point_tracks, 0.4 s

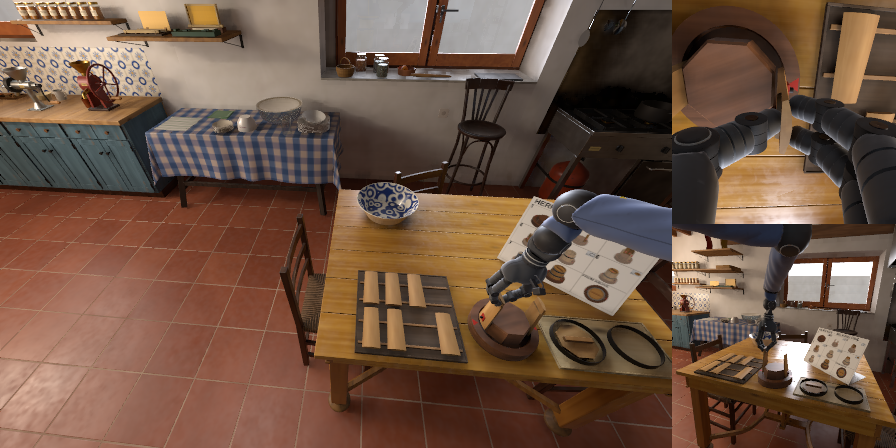R 519 232 869, -8 74 67, -99 -12 1, 2, tips 0 -12 176, 15 13 178, -15 13 178. Base. Camera 1743, -1 -75 -66
0: (520.7, 273.1, 0.789)
1: (504.0, 297.3, 0.869)
2: (496.9, 296.4, 0.869)
3: (0.000, -0.012, 0.176)
4: (0.015, 0.013, 0.178)
5: (-0.015, 0.013, 0.178)
base: (0.000, 0.000, 0.000)

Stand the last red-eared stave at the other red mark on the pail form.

0: (520.4, 275.7, 0.797)
1: (503.5, 299.4, 0.877)
2: (497.2, 298.6, 0.877)
3: (0.000, 0.005, 0.168)
4: (0.015, -0.001, 0.171)
5: (-0.015, -0.002, 0.171)
